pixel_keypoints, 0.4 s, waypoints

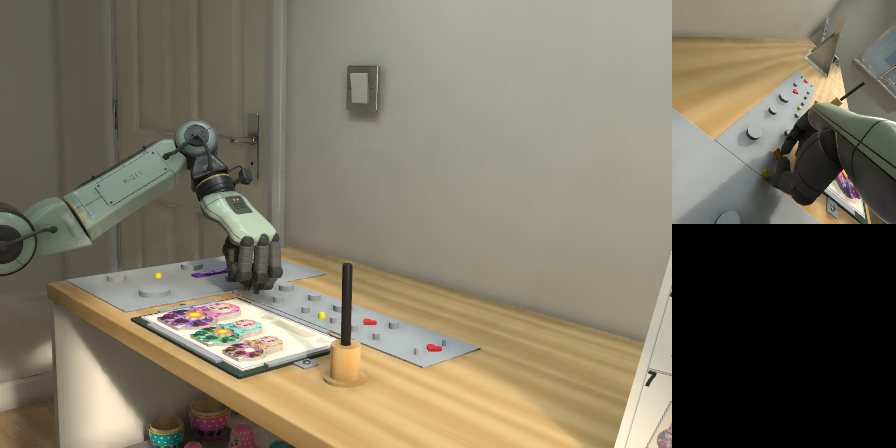R -138 109 1220, -2 98 18, 72 14 -68, 0, tips 22 41 129, 25 67 131, 8 53 85, -13 49 75. Camera 1140, 3 -98 -18

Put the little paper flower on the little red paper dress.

R417486500412591501422596498t501504498i501497498m500500496r500501497
